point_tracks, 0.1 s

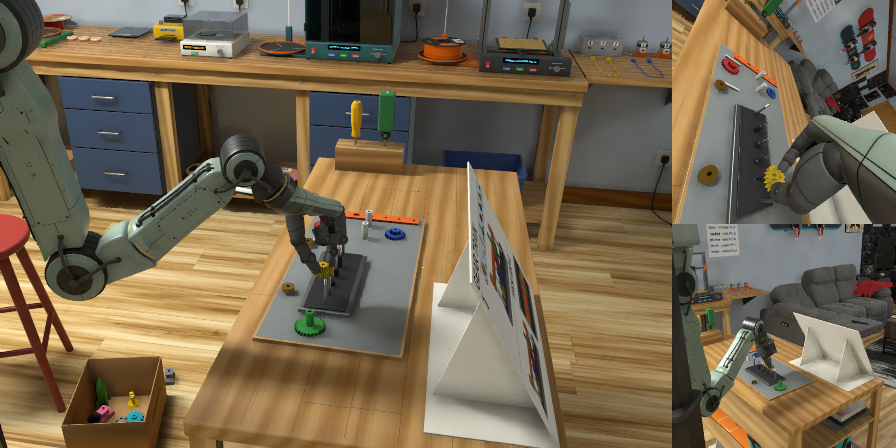R -24 68 1234, 21 94 27, 76 -33 56, 8, tips 19 36 149, 21 73 150, 8 53 80, -13 50 71. Base. Camera 740, 1 -88 -47
0: (308.1, 198.8, 1.201)
1: (316.3, 262.0, 1.226)
2: (327.7, 256.7, 1.241)
3: (0.019, 0.036, 0.149)
4: (0.021, 0.073, 0.150)
5: (0.008, 0.053, 0.080)
6: (-0.013, 0.050, 0.071)
base: (0.000, 0.000, 0.000)

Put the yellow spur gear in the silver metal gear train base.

0: (312.8, 198.0, 1.208)
1: (320.9, 260.8, 1.232)
2: (329.7, 257.5, 1.241)
3: (0.020, 0.041, 0.148)
4: (0.022, 0.069, 0.149)
6: (-0.013, 0.050, 0.072)
